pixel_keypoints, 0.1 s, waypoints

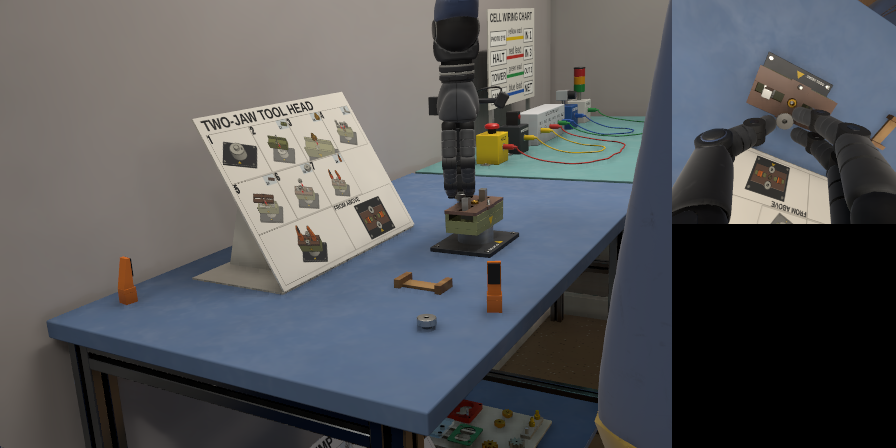R 219 -72 1294, 7 97 24, -19 25 -95, 20, tips 0 -22 176, 15 20 178, -15 20 178. Camera 1233, -7 -97 -25

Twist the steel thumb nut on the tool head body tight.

R620337500615436502629441500t500501500i500499500m500500500
